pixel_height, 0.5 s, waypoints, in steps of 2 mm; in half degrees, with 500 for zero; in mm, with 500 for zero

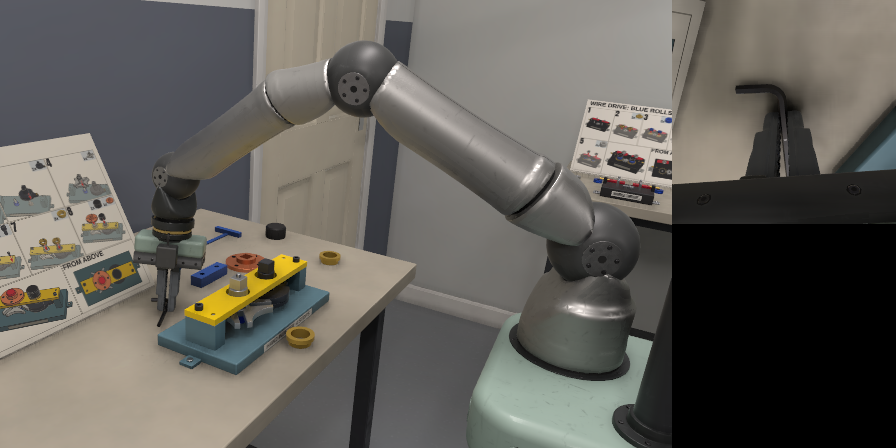R -255 486 914, -6 99 -10, 100 7 7, 6. Camera 1360, 3 33 94, 100 -8 0

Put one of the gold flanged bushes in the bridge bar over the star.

R166299440501499500512
